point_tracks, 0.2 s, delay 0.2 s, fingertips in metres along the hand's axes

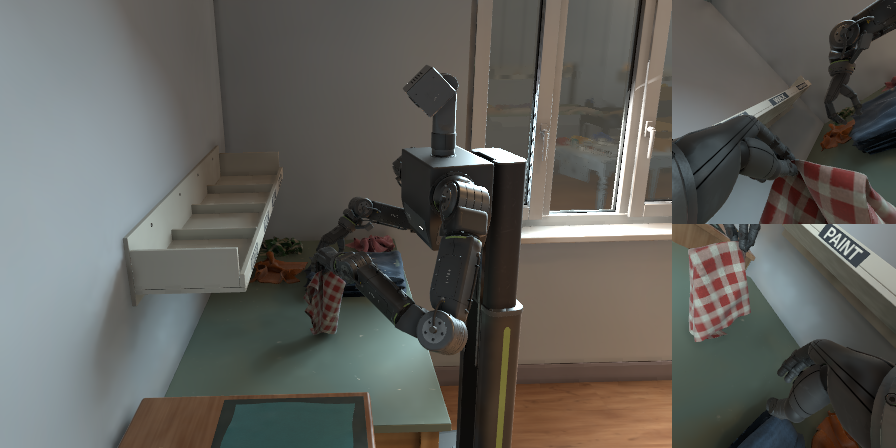R -15 120 1945, -10 97 24, -88 3 -48, 30, tips 12 18 104, 18 61 105, 3 61 105, -10 61 102, -23 63 92. L -36 129 1706, -33 56 76, 42 81 -41, 0, tips 12 -32 106, 17 -44 106, 3 -42 106, -11 -39 102, -23 -40 92. Base. Camera 867, -2 -95 -31
0: (333.9, 224.4, 1.916)
1: (337.0, 259.2, 1.957)
2: (323.6, 260.1, 1.933)
3 thumb: (0.012, 0.018, 0.104)
4 index: (0.018, 0.061, 0.105)
5 middle: (0.003, 0.061, 0.105)
6 ring: (-0.010, 0.061, 0.102)
7 little: (-0.023, 0.063, 0.092)
10: (336.5, 245.8, 1.614)
11: (324.0, 270.9, 1.701)
12: (321.1, 265.0, 1.710)
13 thumb: (0.012, -0.032, 0.106)
14 index: (0.017, -0.044, 0.106)
15 middle: (0.003, -0.042, 0.106)
16 ring: (-0.011, -0.039, 0.102)
17 little: (-0.023, -0.040, 0.092)
base: (0.000, 0.000, 0.000)

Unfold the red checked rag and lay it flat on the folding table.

0: (333.9, 224.3, 1.916)
1: (337.1, 259.2, 1.957)
2: (323.6, 260.1, 1.933)
10: (336.6, 236.9, 1.588)
11: (318.7, 264.0, 1.665)
12: (314.7, 258.4, 1.671)
13 thumb: (0.014, -0.051, 0.099)
14 index: (0.017, -0.035, 0.103)
15 middle: (0.004, -0.036, 0.103)
